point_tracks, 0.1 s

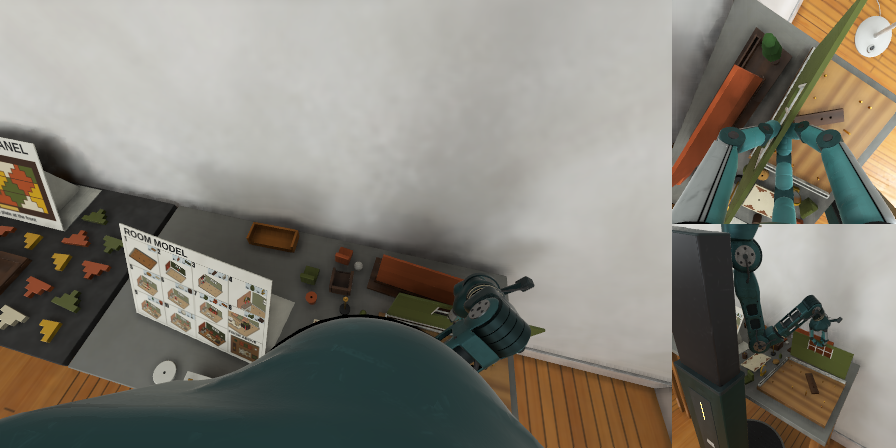R 297 205 645, 20 50 84, -23 86 -46, 2, tips 0 -13 153, 6 4 152, -6 4 151. Base. Camera 848, 0 -55 -83
0: (478.9, 299.0, 0.544)
1: (467.2, 309.0, 0.650)
2: (467.1, 318.9, 0.640)
3: (0.000, -0.013, 0.153)
4: (0.006, 0.004, 0.152)
5: (-0.006, 0.004, 0.151)
base: (0.000, 0.000, 0.000)

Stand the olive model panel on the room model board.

0: (478.0, 300.4, 0.548)
1: (466.5, 310.6, 0.653)
2: (466.4, 319.5, 0.644)
3: (0.000, 0.004, 0.143)
4: (0.000, -0.007, 0.146)
5: (0.000, -0.008, 0.145)
